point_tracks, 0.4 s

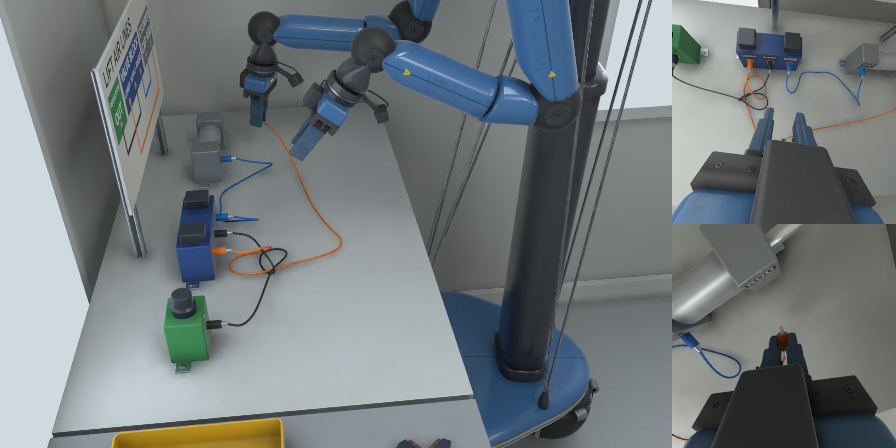R -185 -248 1639, -14 78 61, 25 -57 79, 13. L -65 -140 1250, -56 66 50, 4 -58 81, 30. Base. Camera 810, -3 -82 -58
0: (260.7, 71.7, 1.566)
1: (254.7, 121.2, 1.626)
2: (259.4, 115.1, 1.651)
10: (336.9, 95.7, 1.191)
11: (300.4, 139.0, 1.270)
12: (298.1, 152.3, 1.230)
base: (0.000, 0.000, 0.000)

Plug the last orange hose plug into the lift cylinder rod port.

0: (243.4, 74.3, 1.595)
1: (239.8, 123.6, 1.651)
2: (240.0, 118.5, 1.673)
